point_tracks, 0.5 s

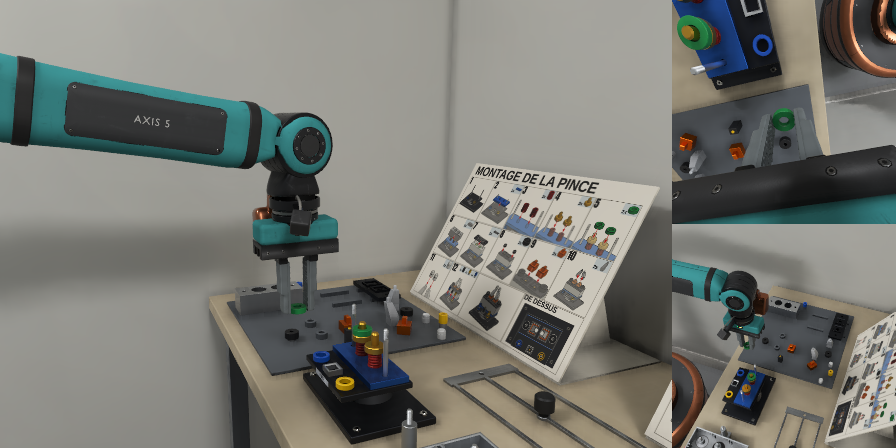R -55 112 779, 1 98 20, -93 8 -37, 24. Camera 364, -1 -98 -19
0: (294.2, 218.8, 0.756)
1: (310.7, 299.4, 0.787)
2: (281.6, 303.6, 0.771)

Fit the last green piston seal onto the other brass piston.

0: (351.6, 200.9, 0.672)
1: (359.2, 293.2, 0.699)
2: (344.8, 295.3, 0.692)
